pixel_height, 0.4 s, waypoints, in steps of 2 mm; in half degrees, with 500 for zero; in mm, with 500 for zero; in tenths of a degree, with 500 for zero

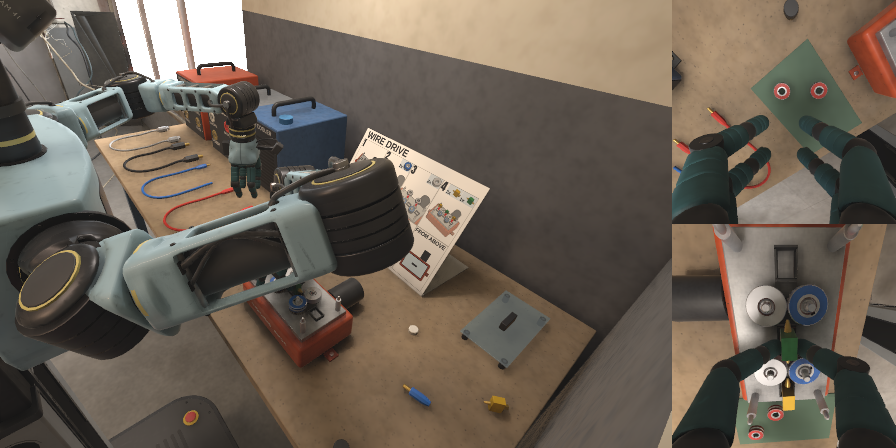R -64 528 534, -5 100 -3, -77 -5 -64, 9, tips 19 -8 131, 19 17 132, -19 66 131, -19 -66 131. L -197 454 767, 0 100 0, 1 0 -100, 28, tips 19 22 131, 19 -22 131, -19 -21 131, -19 22 131. Base. Camera 1456, 3 58 81, 100 -6 0

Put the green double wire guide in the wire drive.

R291276463500499501491t500507497i500488496m500500500r500500500 L247187501500500500501t500500500i500499500m500500499r500499500 B500500500
